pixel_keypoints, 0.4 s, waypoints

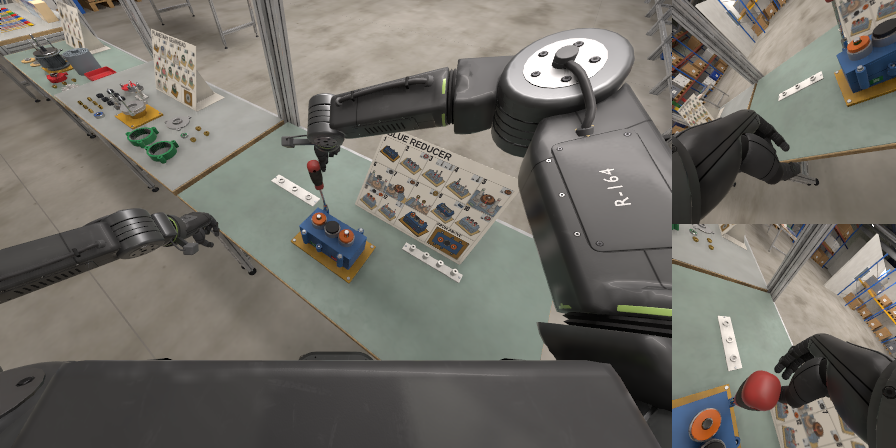R -34 -160 595, -1 57 82, -3 -82 57, 17, tips 12 25 105, 20 54 106, 5 54 105, -8 34 56, -18 32 50. L -322 38 587, 0 56 83, -17 82 -55, 10, tips 13 -24 105, 13 -56 106, 5 -37 62, -9 -34 55, -18 -33 50. Base. Head 0 56. Camera 1551, 0 -56 -83

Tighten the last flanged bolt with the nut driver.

R483345495483417496489400501t500499499i500500500m500500500r500500500l500500500 L351478500374525504379515497t500501500i500500500m500501499r500500500l500500500 B500500501 E499500
